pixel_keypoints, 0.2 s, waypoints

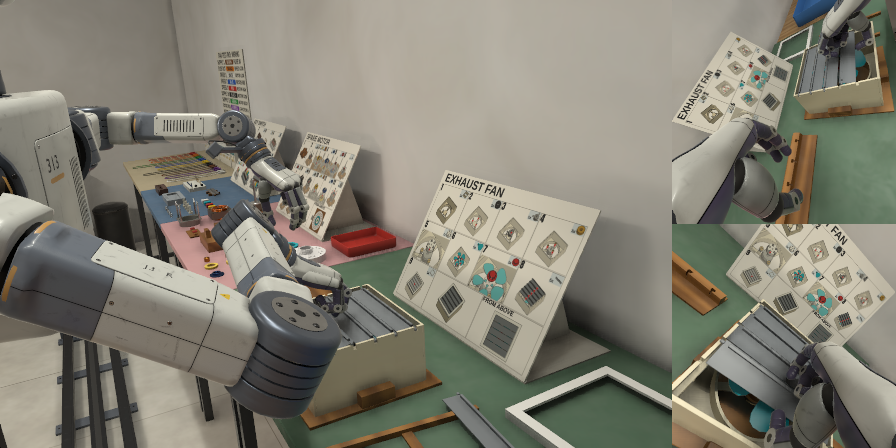R -24 166 966, 14 95 29, 89 -24 38, 24, tips 17 19 107, 17 74 108, 6 43 74, -10 40 66, -21 38 58. L -112 -5 1229, 8 95 29, -86 -8 50, 42, tips 15 -19 124, 23 -76 125, 6 -75 125, -10 -40 66, -21 -39 59. Base. Camera 1346, -8 -95 -29

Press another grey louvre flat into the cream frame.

R472540497472646497493635496t500500500i500500500m500500499r500500501l500500501 L440412500434494501460497499t500500500i500499500m500500500r500500500l500500500 B500500500
